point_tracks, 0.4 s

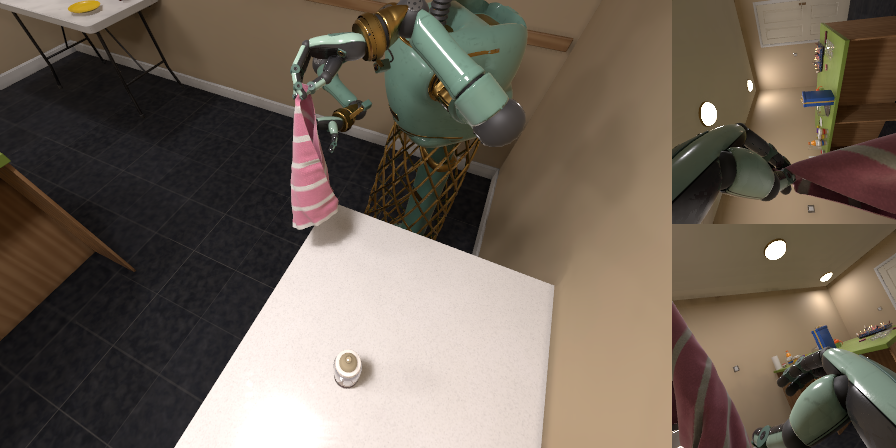R -41 -205 805, -10 90 -42, -94 -22 -26, 46, tips 13 10 105, 18 69 105, 3 69 105. L -49 -203 487, -43 90 8, 89 42 17, 0, tips 14 -46 101, 15 -50 107, 3 -40 104. Camera 714, 0 -57 -82
0: (324.5, 110.0, 0.856)
1: (331.4, 147.9, 0.814)
2: (307.2, 140.6, 0.797)
3: (0.013, 0.010, 0.105)
4: (0.018, 0.069, 0.105)
5: (0.003, 0.069, 0.105)
10: (336.9, 21.7, 0.476)
11: (309.6, 97.2, 0.488)
12: (298.0, 91.1, 0.485)
13: (0.014, -0.046, 0.101)
14: (0.015, -0.050, 0.107)
15: (0.003, -0.040, 0.104)

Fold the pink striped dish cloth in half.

0: (325.9, 110.8, 0.856)
1: (331.0, 148.2, 0.812)
2: (309.9, 141.9, 0.798)
3: (0.013, 0.015, 0.105)
4: (0.018, 0.065, 0.105)
5: (0.003, 0.067, 0.105)
10: (335.0, 21.5, 0.482)
11: (310.8, 96.5, 0.489)
12: (298.9, 90.2, 0.484)
13: (0.015, -0.054, 0.096)
14: (0.016, -0.031, 0.099)
15: (0.004, -0.038, 0.102)
